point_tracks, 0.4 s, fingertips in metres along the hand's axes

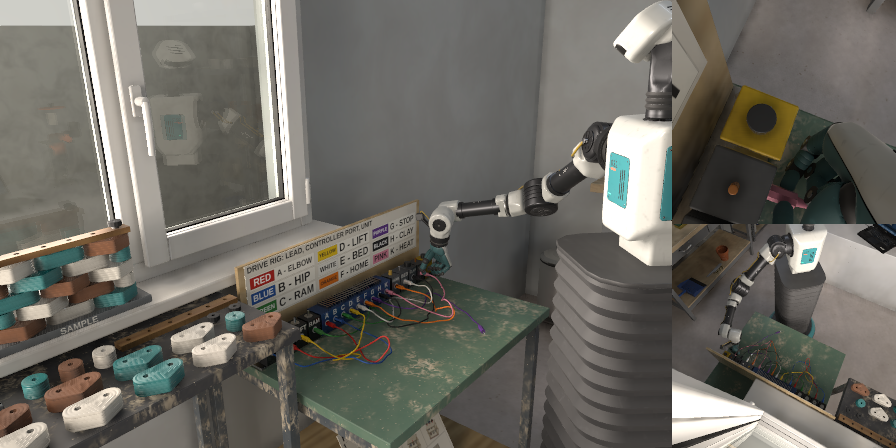R 302 180 1874, -51 85 11, 66 31 68, 2, tips 16 35 106, 19 58 108, 7 45 62, -10 43 56, -22 41 51. Base. Camera 783, -4 -95 -30
0: (442.2, 246.1, 1.860)
1: (421.6, 275.1, 1.867)
2: (425.2, 276.7, 1.881)
3 thumb: (0.016, 0.035, 0.106)
4 index: (0.019, 0.058, 0.108)
5 middle: (0.007, 0.045, 0.062)
6 ring: (-0.010, 0.043, 0.056)
7 little: (-0.022, 0.041, 0.051)
base: (0.000, 0.000, 0.000)

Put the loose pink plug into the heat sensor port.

0: (442.2, 246.3, 1.860)
1: (420.7, 274.9, 1.862)
2: (426.2, 277.3, 1.885)
3 thumb: (0.017, 0.027, 0.106)
4 index: (0.018, 0.066, 0.107)
5 middle: (0.007, 0.044, 0.069)
6 ring: (-0.010, 0.042, 0.060)
7 little: (-0.021, 0.039, 0.055)
